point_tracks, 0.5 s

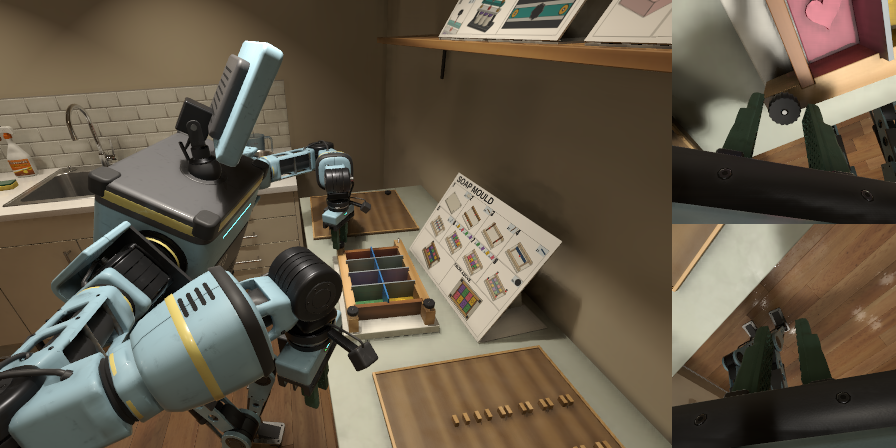R -29 252 520, 4 87 49, -38 47 -79, 22. L 13 56 1081, 4 87 50, -52 44 -73, 36. Base. Camera 674, -4 -87 -49
0: (309.5, 332.9, 0.461)
1: (321.4, 377.6, 0.537)
2: (309.6, 401.3, 0.503)
10: (337.5, 207.0, 1.021)
11: (334.4, 245.3, 1.060)
12: (343.5, 236.7, 1.101)
base: (0.000, 0.000, 0.000)

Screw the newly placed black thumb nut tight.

0: (309.6, 332.9, 0.461)
1: (321.4, 377.6, 0.537)
2: (309.6, 401.2, 0.503)
10: (337.5, 206.9, 1.022)
11: (344.2, 244.8, 1.060)
12: (334.3, 237.2, 1.102)
